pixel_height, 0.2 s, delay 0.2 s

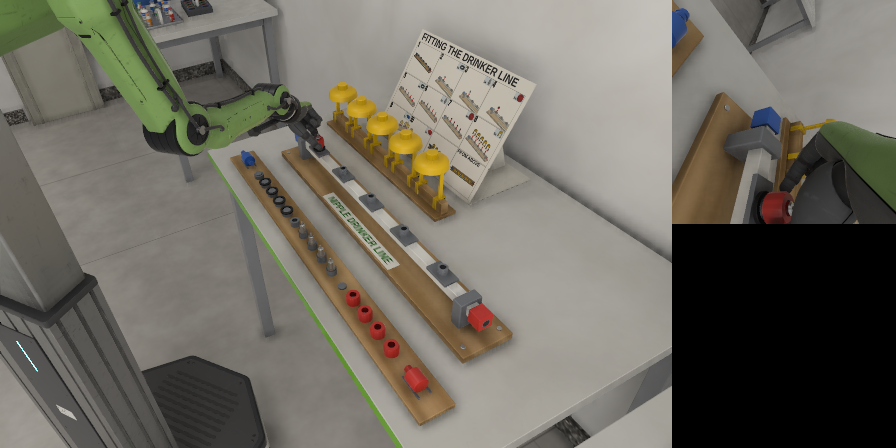R -92 684 1173, 54 84 4, -9 0 100, 19, tips 15 23 124, 15 71 125, 7 44 74, -10 40 66. Base. Camera 786, -4 63 77, 100 7 0

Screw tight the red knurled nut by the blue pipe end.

R316140101500500500492t500505500i500493500m500500500r500500500 B500500500
